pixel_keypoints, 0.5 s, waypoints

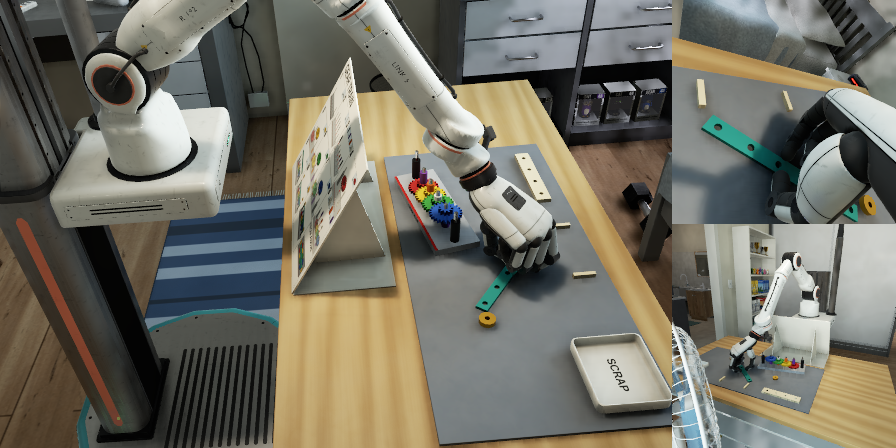R 336 79 1201, 7 78 63, 80 33 -50, 6, tips 24 44 155, 26 82 156, 9 61 96, -14 57 86, -30 57 78. Base. Camera 842, -7 -78 -63

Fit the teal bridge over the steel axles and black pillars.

R686476492674550491684556494t501503499i501497500m500501497r499502497l500501498 B500500500
